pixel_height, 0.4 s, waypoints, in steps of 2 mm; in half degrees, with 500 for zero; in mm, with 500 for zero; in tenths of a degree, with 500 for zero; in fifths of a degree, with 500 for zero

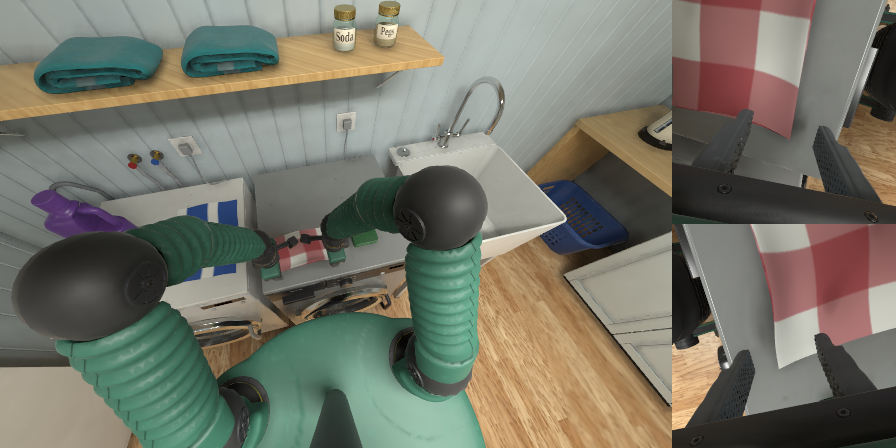R -13 718 323, -4 99 16, -25 -17 95, 60. L -197 718 275, -5 98 17, 25 17 -95, 60. Base. Head -14 58. Camera 1624, 0 85 53, 100 0 0

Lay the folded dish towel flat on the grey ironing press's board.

R331253456505500501500 L277267456504500502500 B500500500
